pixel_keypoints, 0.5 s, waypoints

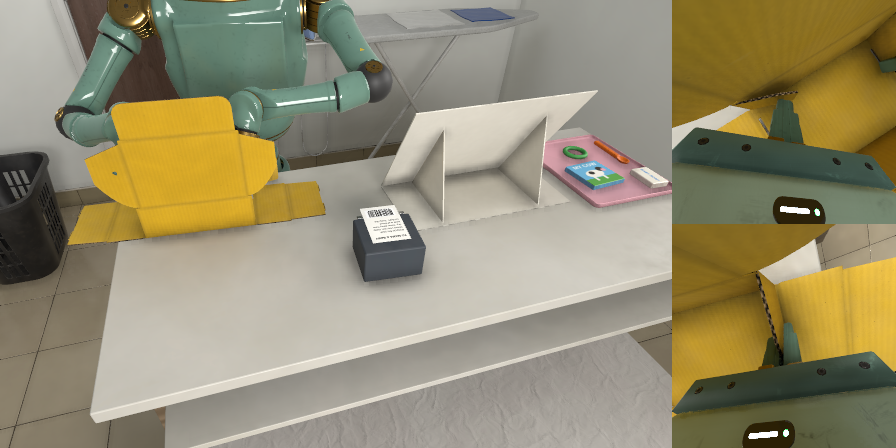R -431 -19 1002, 5 92 40, -98 12 -14, 2. L -235 -57 987, -20 98 9, -84 -22 49, 0. Base. Camera 1400, -1 -79 -62

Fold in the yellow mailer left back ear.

R302416502317489504310491505 L403373498391450507397452506 B500500500
